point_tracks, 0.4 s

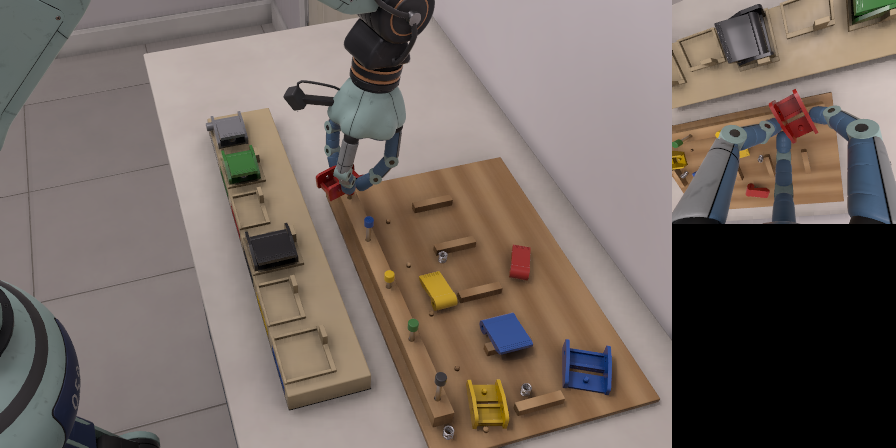R 23 -58 1001, -15 74 65, 45 -54 72, 25, tips 0 -11 146, 35 20 147, -9 5 146. Base. Camera 794, 0 -69 -73
0: (368.6, 100.5, 0.923)
1: (344.8, 187.2, 0.985)
2: (359.8, 170.0, 1.017)
3: (0.000, -0.011, 0.146)
4: (0.035, 0.020, 0.147)
5: (-0.009, 0.005, 0.146)
base: (0.000, 0.000, 0.000)

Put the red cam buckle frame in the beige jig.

0: (341.0, 103.9, 0.917)
1: (315.5, 181.2, 0.993)
2: (333.7, 173.7, 1.010)
3: (0.000, -0.010, 0.146)
4: (0.030, 0.018, 0.146)
5: (-0.007, 0.005, 0.146)
